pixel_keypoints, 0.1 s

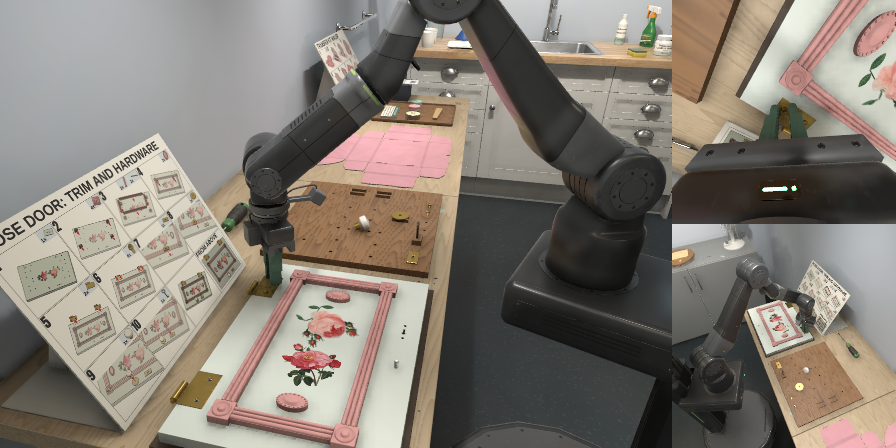R -114 93 959, -1 89 46, 44 41 -80, 14. Base. Camera 545, 0 -89 -46

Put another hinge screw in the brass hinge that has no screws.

R434487500433565503440583496 B500500500
